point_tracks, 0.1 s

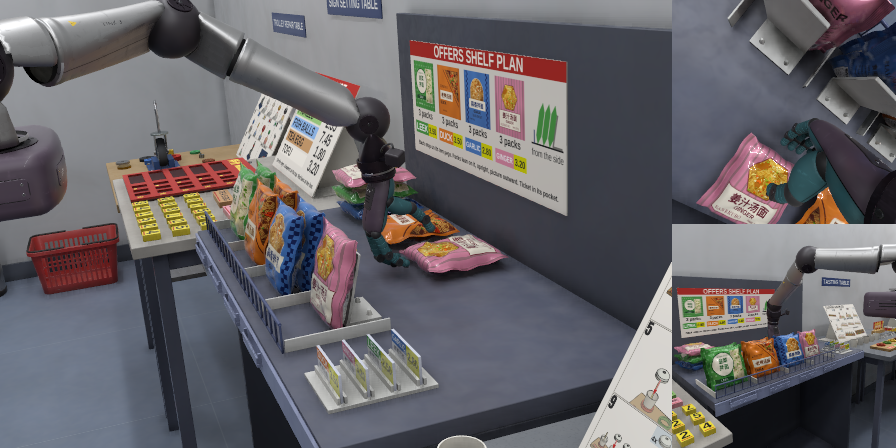R 139 35 1444, 73 55 40, -61 79 2, 60, tips 14 9 124, 21 84 125, 4 85 125, -12 85 122, -28 87 109. Base. Camera 527, -8 -95 -30
0: (365.0, 204.2, 1.397)
1: (428.0, 224.7, 1.443)
2: (400.2, 260.7, 1.445)
3: (0.014, 0.009, 0.124)
4: (0.021, 0.084, 0.125)
5: (0.004, 0.085, 0.125)
6: (-0.012, 0.085, 0.122)
7: (-0.028, 0.087, 0.109)
base: (0.000, 0.000, 0.000)

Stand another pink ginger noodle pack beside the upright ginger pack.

0: (381.4, 207.7, 1.408)
1: (443.5, 227.7, 1.455)
2: (415.7, 263.7, 1.456)
3: (0.014, 0.010, 0.125)
